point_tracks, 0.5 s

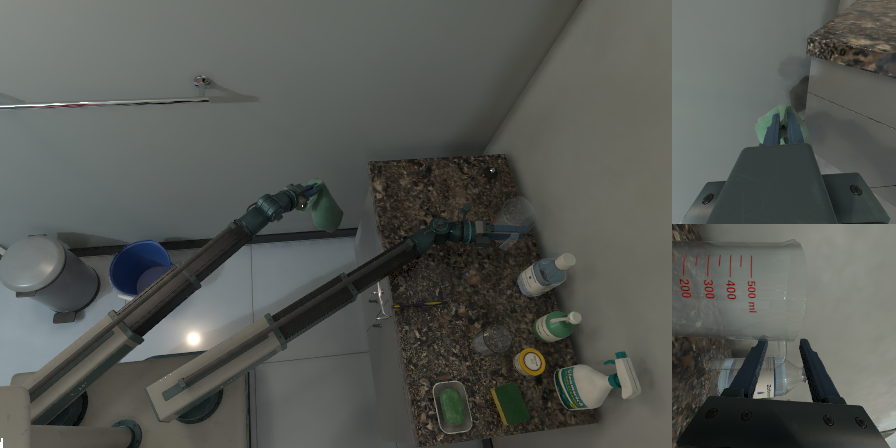R 543 28 1246, 100 3 -8, -6 -40 -91, 46. L -65 -123 1439, 55 -32 77, 72 64 -25, 9. Camera 2075, 7 -44 -90
0: (478.2, 231.3, 1.255)
1: (516.3, 236.8, 1.276)
2: (524.0, 228.1, 1.216)
10: (293.7, 196.3, 1.346)
11: (318.8, 189.4, 1.435)
12: (312.8, 184.1, 1.442)

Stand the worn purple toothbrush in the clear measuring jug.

0: (465.1, 229.9, 1.254)
1: (503.5, 235.3, 1.275)
2: (510.5, 226.6, 1.215)
10: (293.7, 196.4, 1.346)
11: (318.3, 188.9, 1.436)
12: (313.2, 184.5, 1.442)
